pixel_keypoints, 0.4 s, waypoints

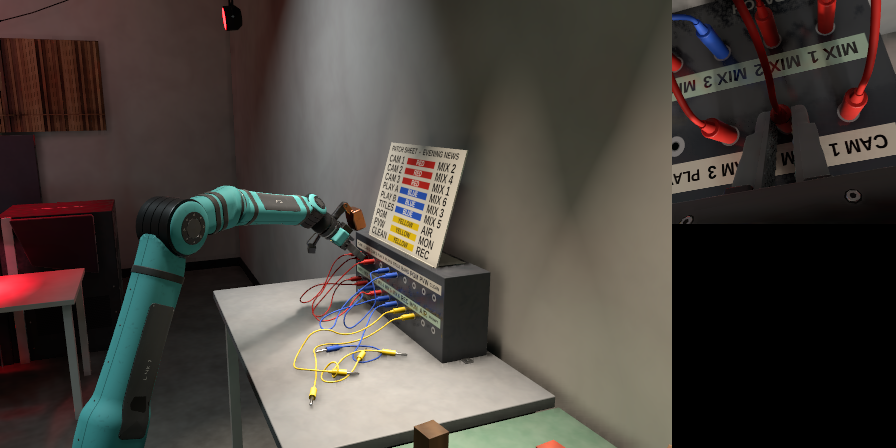R 74 98 1697, 69 62 38, -34 -19 92, 13. Camera 604, -1 -98 -20

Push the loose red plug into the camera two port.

R496510500523546503521544496
